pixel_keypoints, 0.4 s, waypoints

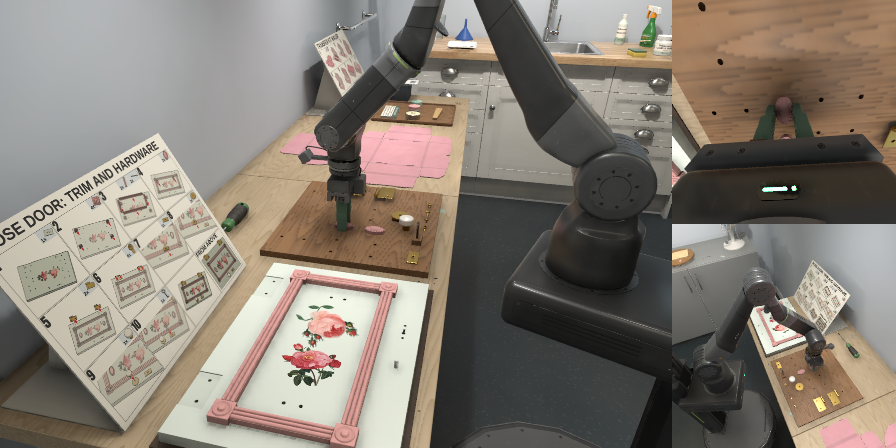R 17 -4 1158, 0 89 46, 25 -44 86, 24. Base. Camera 545, 0 -89 -46

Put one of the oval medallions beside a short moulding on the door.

R507415497506494506508489488 B500500500
